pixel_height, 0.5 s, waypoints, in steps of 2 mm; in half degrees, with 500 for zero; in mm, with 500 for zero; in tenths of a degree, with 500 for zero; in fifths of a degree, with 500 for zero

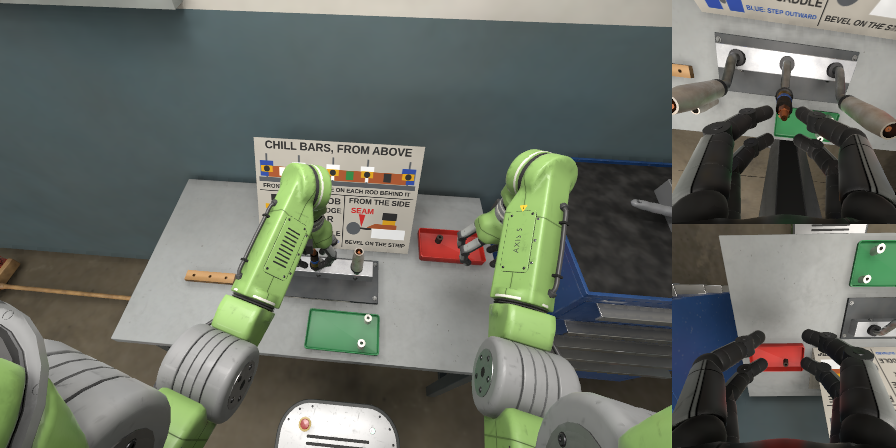R 324 611 342, 0 100 0, -100 0 8, 40, tips 18 -28 147, 18 28 147, -18 28 146, -18 -28 146. L -54 654 360, 0 100 0, 100 0 0, 24, tips 18 20 146, 18 -20 146, -18 -20 146, -18 20 146. Base. Head 5 55. Camera 1635, 0 82 57, 100 0 0

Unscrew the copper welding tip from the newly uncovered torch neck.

R479254512499500500500t500500500i500500500m500500500r500500500 L310256490500528499501i500500500m500501500r500500500 B500500500 E504500
